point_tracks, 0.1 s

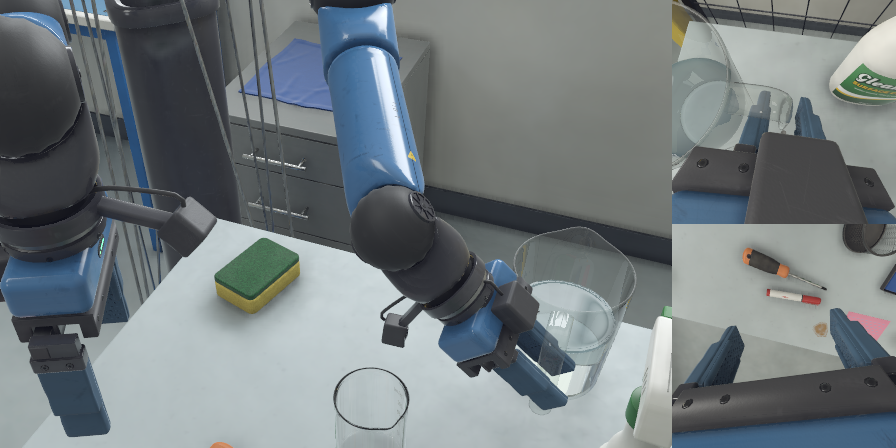R -173 99 555, 2 77 63, 9 63 -77, 94. L 208 150 735, 71 65 27, -38 67 -64, 30. Camera 1568, -2 -77 -63
0: (55.1, 232.4, 0.479)
1: (107.9, 303.3, 0.599)
2: (83.2, 424.4, 0.511)
10: (468.5, 300.4, 0.703)
11: (545.8, 399.9, 0.719)
12: (556.3, 358.1, 0.751)

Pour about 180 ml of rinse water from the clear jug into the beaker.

0: (55.1, 232.0, 0.479)
1: (107.9, 303.0, 0.599)
2: (83.3, 424.1, 0.511)
10: (468.6, 300.3, 0.703)
11: (549.0, 387.0, 0.728)
12: (553.1, 370.3, 0.741)
